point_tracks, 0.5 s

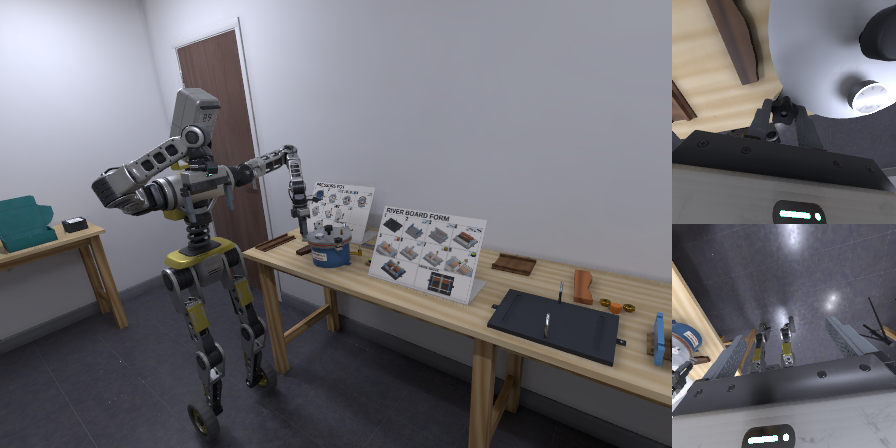R -350 -35 990, 9 94 33, -64 31 -71, 110. L -150 34 1627, 9 94 33, 41 27 -87, 33. Base. Camera 699, -9 -94 -33
0: (202.2, 168.5, 0.950)
1: (230.6, 204.5, 1.036)
2: (189.7, 217.4, 0.944)
10: (299.6, 205.6, 1.587)
11: (304.6, 231.9, 1.604)
12: (300.9, 228.7, 1.650)
base: (0.000, 0.000, 0.000)

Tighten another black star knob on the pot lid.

0: (202.3, 168.4, 0.951)
1: (230.6, 204.4, 1.036)
2: (189.8, 217.3, 0.944)
10: (299.7, 205.8, 1.587)
11: (300.1, 232.1, 1.610)
12: (305.3, 228.9, 1.644)
